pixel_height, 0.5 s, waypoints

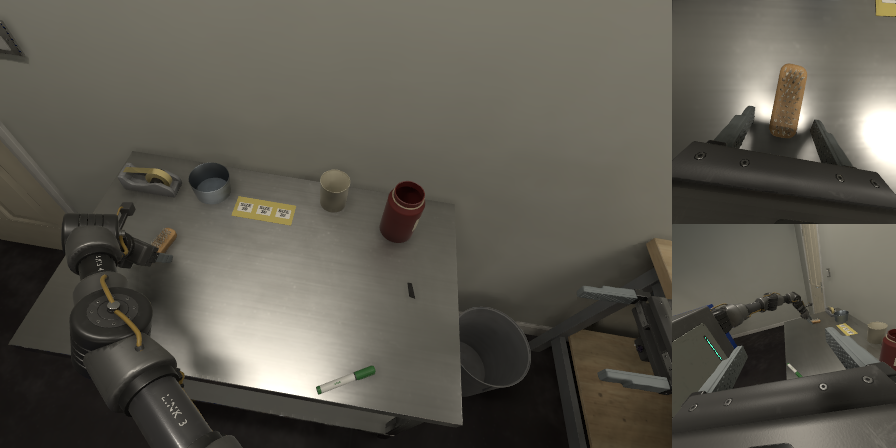R 406 490 169, -99 7 15, 15 4 99, 110. L -399 858 471, 17 90 40, 92 0 -38, 78. Camera 876, 6 83 56, 100 -8 0

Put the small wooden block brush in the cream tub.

R598330386 L149247040500500500500
